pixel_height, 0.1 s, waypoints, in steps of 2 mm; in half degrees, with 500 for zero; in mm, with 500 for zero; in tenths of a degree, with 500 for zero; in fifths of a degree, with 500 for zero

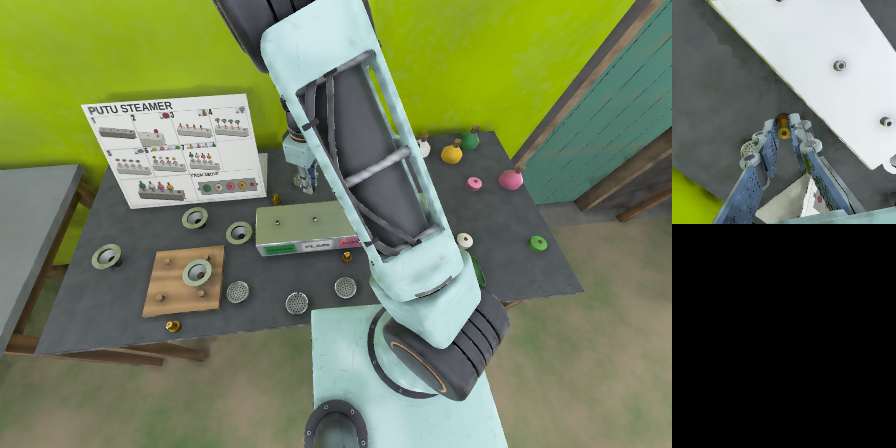R -72 609 478, -1 100 0, -39 0 -92, 17. Base. Head -4 60. Camera 1531, 0 87 50, 100 0 0

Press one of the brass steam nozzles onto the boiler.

R334192473499500499491
